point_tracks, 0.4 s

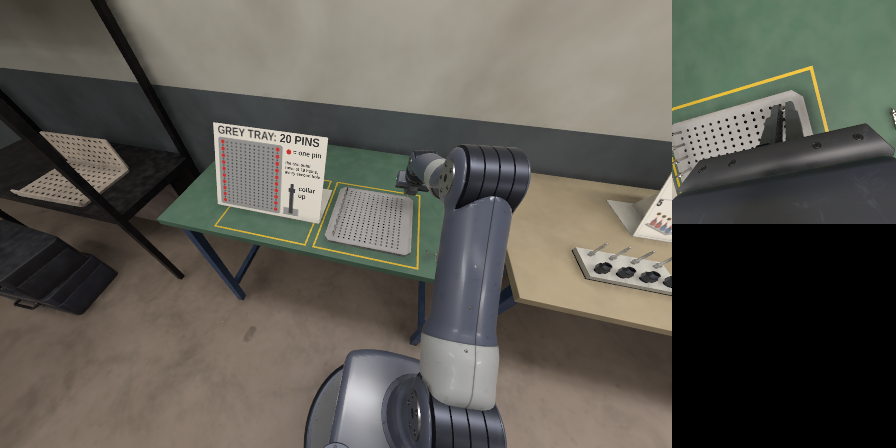R 272 -123 878, 11 22 97, 97 18 -15, 7. Base. Camera 665, 0 -64 -77
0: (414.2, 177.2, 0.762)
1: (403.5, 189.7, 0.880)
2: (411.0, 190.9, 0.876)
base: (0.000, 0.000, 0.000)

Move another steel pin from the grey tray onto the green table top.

0: (437.6, 177.9, 0.740)
1: (422.7, 199.3, 0.846)
2: (429.9, 200.4, 0.843)
